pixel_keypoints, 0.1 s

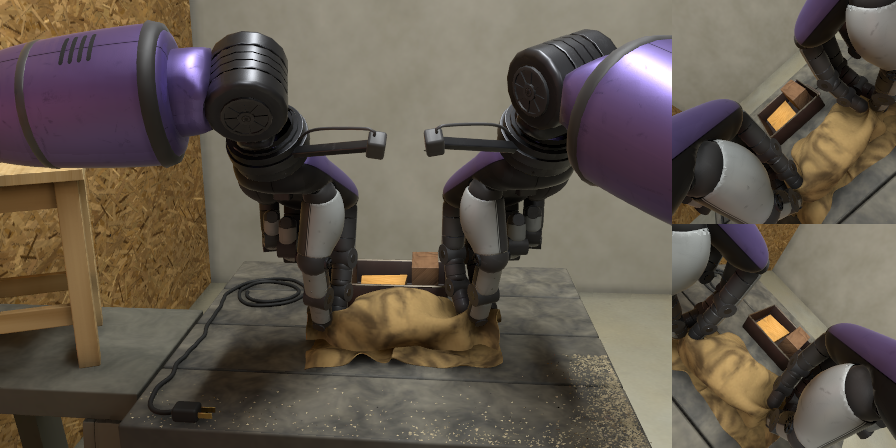R 183 103 947, 2 96 28, -16 -28 95, 0, tips 30 70 215, 41 95 217, 10 87 219, -18 75 98, -39 74 89. L -13 106 955, 3 96 29, -28 29 -92, 0, tips 26 -65 217, 41 -86 219, 11 -86 218, -18 -75 98, -39 -74 89. Camera 438, -3 -96 -28

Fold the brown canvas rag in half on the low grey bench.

R643512502642649501637640501t499519493i499495498m500487494r500501500l501500500 L486516503486652499491641504t503473491i497512495m498511494r500499500l501500500
